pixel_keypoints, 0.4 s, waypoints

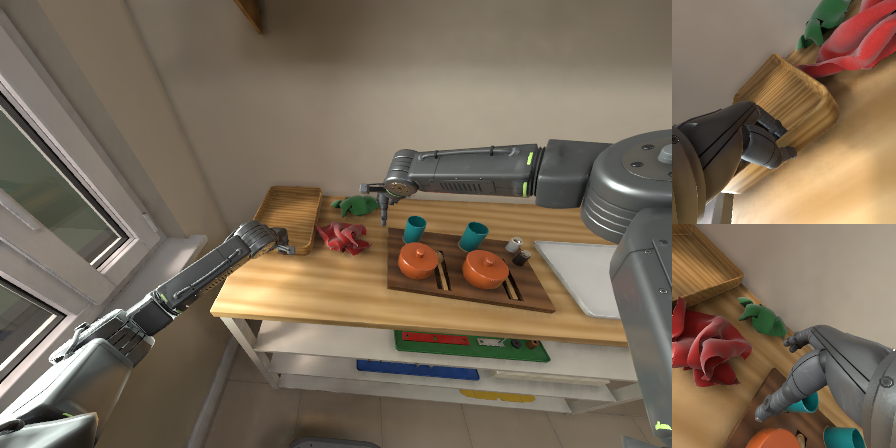R 131 -36 634, 0 74 67, 6 -67 74, 81, tips 12 -11 103, 20 89 104, 5 89 105, -8 34 55, -17 33 50. L -165 81 708, 1 67 74, -7 74 -67, 0, tips 13 -31 104, 20 -43 106, 6 -43 105, -8 -34 48, -18 -35 44. Base. Head 4 42. Camera 1420, 0 -74 -67

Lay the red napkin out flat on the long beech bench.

R552423500t500500500i499500500m500500500l500500500 L436501492443545489446533498t503475488i496514493m498512493r500499499l500500500
